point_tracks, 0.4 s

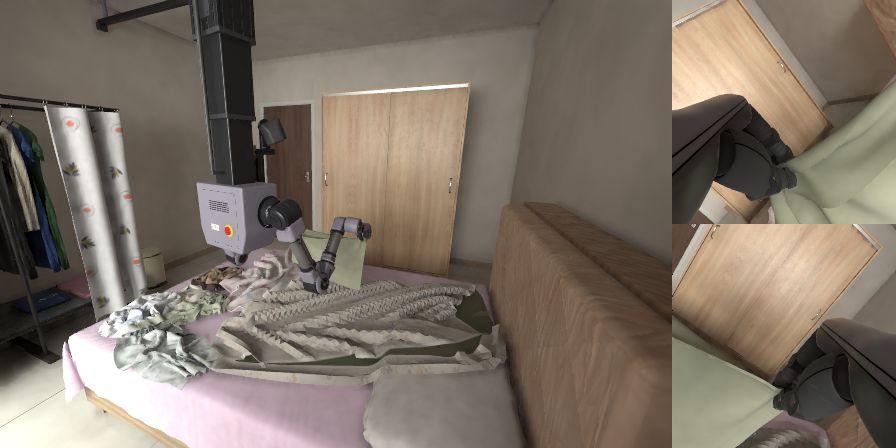R 141 79 1527, 18 74 65, 35 -66 66, 0, tips 11 41 124, 21 50 125, 5 52 126, -11 47 122, -28 48 109. L -278 4 1799, 37 78 51, -69 60 -41, 0, tips 12 -39 125, 21 -51 126, 5 -54 128, -11 -47 122, -28 -48 109. Base. Camera 1380, 1 -97 -25
0: (358.0, 221.1, 1.449)
1: (360.3, 238.8, 1.520)
2: (361.3, 236.2, 1.533)
3: (0.011, 0.041, 0.124)
4: (0.021, 0.050, 0.125)
5: (0.005, 0.052, 0.126)
6: (-0.011, 0.047, 0.122)
7: (-0.028, 0.048, 0.109)
10: (283.1, 208.6, 1.737)
11: (290.6, 224.5, 1.794)
12: (292.9, 222.7, 1.803)
13: (0.012, -0.039, 0.125)
14: (0.021, -0.051, 0.126)
15: (0.005, -0.054, 0.128)
16: (-0.011, -0.047, 0.122)
17: (-0.028, -0.048, 0.109)
base: (0.000, 0.000, 0.000)

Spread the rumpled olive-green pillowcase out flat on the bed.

0: (358.0, 221.1, 1.448)
1: (360.3, 238.8, 1.520)
2: (361.3, 236.2, 1.533)
3: (0.020, 0.076, 0.106)
4: (0.019, 0.030, 0.116)
5: (0.005, 0.042, 0.120)
6: (-0.011, 0.048, 0.122)
7: (-0.028, 0.049, 0.109)
10: (283.1, 208.6, 1.737)
11: (290.5, 224.5, 1.794)
12: (292.9, 222.6, 1.802)
13: (0.019, -0.075, 0.106)
14: (0.019, -0.029, 0.115)
15: (0.005, -0.040, 0.120)
16: (-0.011, -0.048, 0.122)
17: (-0.029, -0.048, 0.109)
base: (0.126, -0.042, 0.014)
